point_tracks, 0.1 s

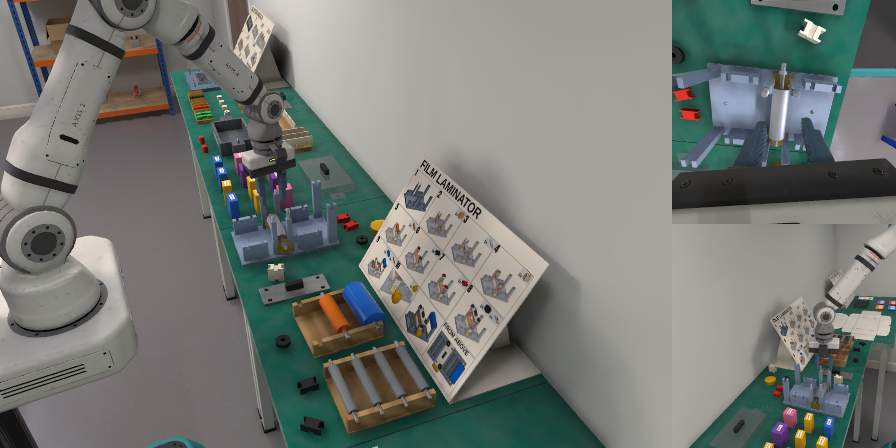R -148 -63 1279, 3 84 55, -86 30 -41, 39. Base. Camera 789, -3 -84 -55
0: (266.8, 149.1, 1.213)
1: (283.2, 192.4, 1.291)
2: (260.1, 199.4, 1.267)
base: (0.000, 0.000, 0.000)

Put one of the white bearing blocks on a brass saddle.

0: (264.2, 151.7, 1.172)
1: (278.5, 195.3, 1.254)
2: (260.1, 204.5, 1.222)
